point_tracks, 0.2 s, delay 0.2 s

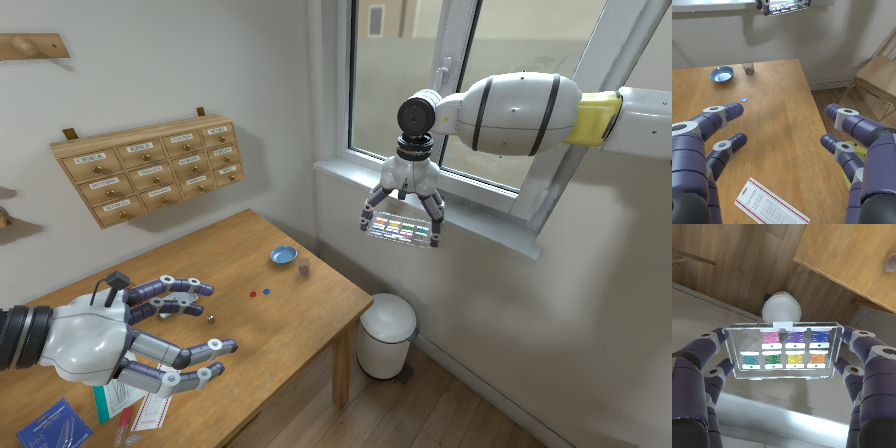R 197 7 814, 2 77 64, -93 -21 28, 183, tips 29 -106 236, 29 103 236, -29 104 236, -29 -105 235. L -269 215 555, 65 23 73, 58 48 -66, 136, tips 29 81 235, 29 -80 235, -29 -80 235, -29 81 235. Camera 645, 0 -81 -59
0: (404.9, 192.4, 0.737)
1: (433.4, 232.7, 0.785)
2: (367.0, 218.3, 0.843)
3: (0.029, -0.106, 0.236)
4: (0.029, 0.103, 0.236)
5: (-0.029, 0.104, 0.236)
6: (-0.029, -0.105, 0.235)
10: (138.6, 329.4, 0.467)
11: (216.9, 355.9, 0.503)
12: (197.8, 300.8, 0.606)
13: (0.029, 0.081, 0.235)
14: (0.029, -0.080, 0.235)
15: (-0.029, -0.080, 0.235)
16: (-0.029, 0.081, 0.235)

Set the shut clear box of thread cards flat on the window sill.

0: (425.9, 176.5, 0.782)
1: (448.9, 218.8, 0.814)
2: (393.1, 200.1, 0.904)
3: (0.029, -0.081, 0.240)
4: (0.029, 0.063, 0.240)
5: (-0.029, 0.064, 0.240)
6: (-0.029, -0.063, 0.240)
10: (138.8, 329.3, 0.467)
11: (217.1, 355.9, 0.503)
12: (197.9, 300.7, 0.606)
13: (0.029, 0.080, 0.235)
14: (0.029, -0.080, 0.234)
16: (-0.029, 0.080, 0.235)
